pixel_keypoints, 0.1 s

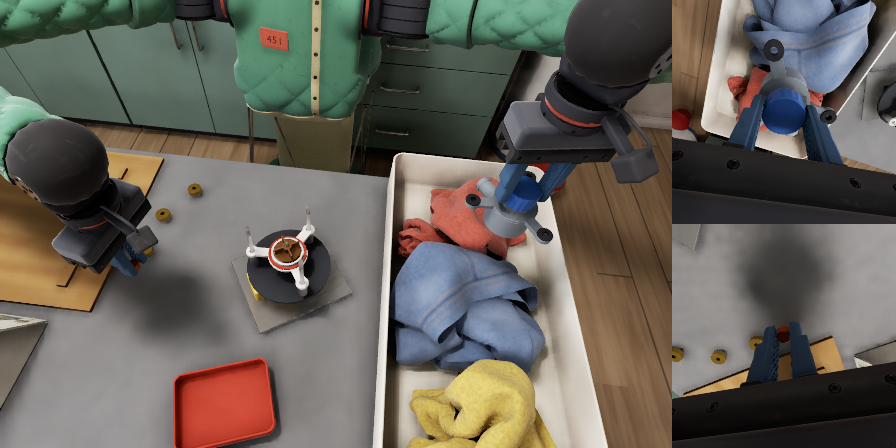R -293 55 604, -4 57 82, -33 77 -55, 13. L 231 -41 516, -3 57 82, -100 3 -6, 40. Base. Camera 1470, 3 -57 -82

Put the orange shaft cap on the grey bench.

R252513560291569544283586557 L733334499665449500704448499 B500500500
